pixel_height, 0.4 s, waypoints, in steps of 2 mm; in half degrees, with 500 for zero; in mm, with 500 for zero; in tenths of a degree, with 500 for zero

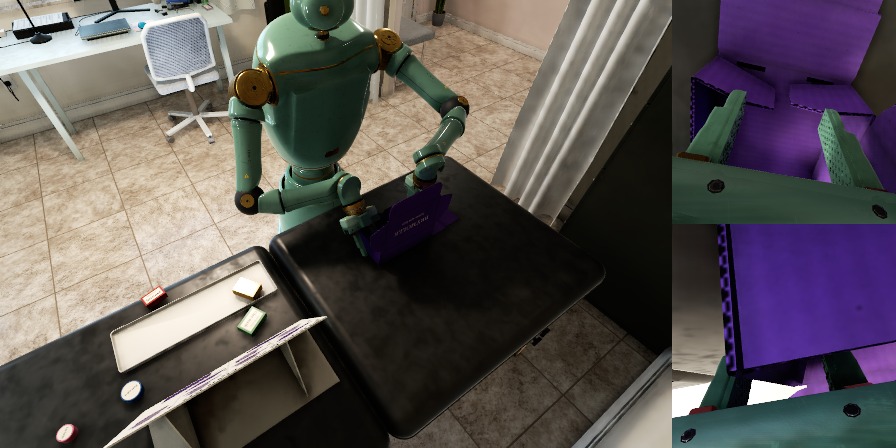R 94 876 688, 37 72 -59, 84 0 54, 46. L 249 841 812, 0 100 0, 54 0 -84, 58. Base. Camera 1578, -1 74 67, 100 2 0

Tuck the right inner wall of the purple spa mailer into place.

R370248350500500501454 L416211364501500500501 B500500500
